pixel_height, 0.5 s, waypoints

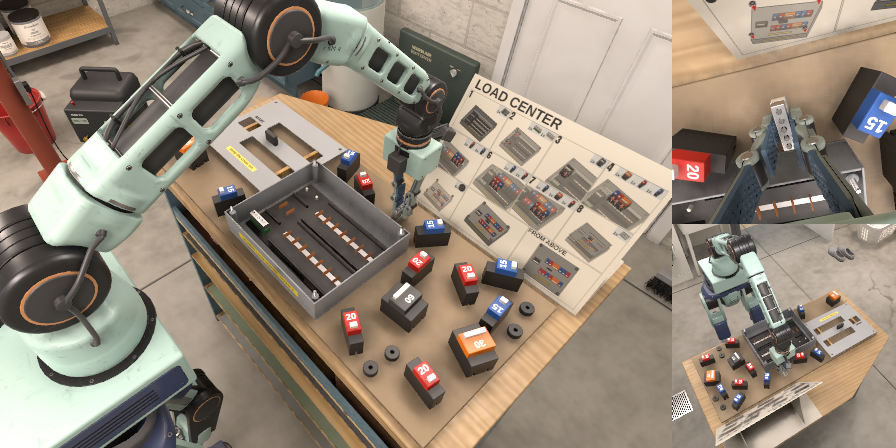R 138 721 680, -1 100 0, 68 0 -73, 15. Base. Camera 774, -1 75 66, 100 1 0

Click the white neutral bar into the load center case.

R385174132500462500492 B500500500
